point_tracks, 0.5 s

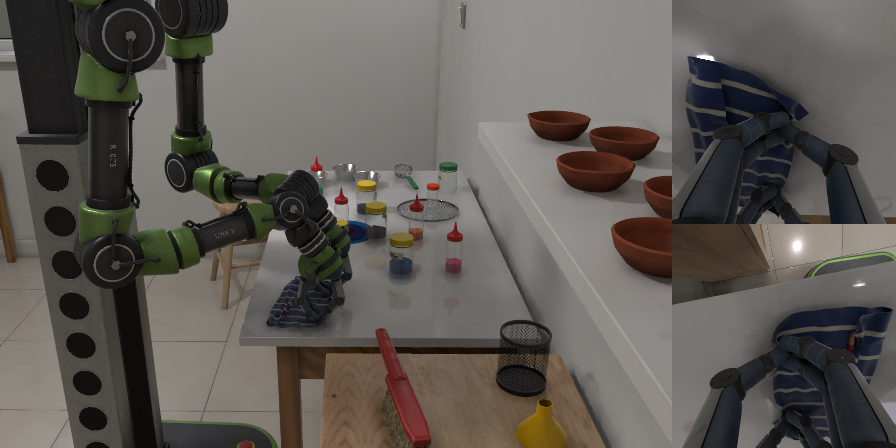R -33 187 1456, -2 93 37, -99 -6 10, 0, tips 0 -4 142, 12 4 144, -12 4 144. L -15 145 1562, -1 93 37, 99 5 -10, 0, tips 0 3 141, 12 -3 143, -12 -6 144. Base. Camera 728, -1 -93 -37
0: (319.7, 260.6, 1.412)
1: (324.0, 313.6, 1.455)
2: (314.4, 313.0, 1.457)
3: (0.000, -0.004, 0.142)
4: (0.012, 0.004, 0.144)
5: (-0.012, 0.004, 0.144)
10: (328.6, 238.4, 1.517)
11: (332.6, 288.4, 1.560)
12: (323.7, 287.8, 1.563)
13: (0.000, 0.003, 0.141)
14: (0.012, -0.003, 0.143)
15: (-0.012, -0.006, 0.144)
base: (0.000, 0.000, 0.000)

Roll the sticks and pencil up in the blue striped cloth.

0: (317.3, 258.9, 1.409)
1: (323.3, 311.9, 1.453)
2: (313.7, 311.5, 1.455)
3: (0.000, 0.011, 0.134)
4: (0.012, -0.007, 0.139)
5: (-0.012, -0.008, 0.139)
10: (326.1, 235.8, 1.515)
11: (331.4, 285.8, 1.559)
12: (322.5, 285.4, 1.561)
13: (0.000, -0.009, 0.134)
14: (0.012, 0.006, 0.139)
15: (-0.012, 0.006, 0.139)
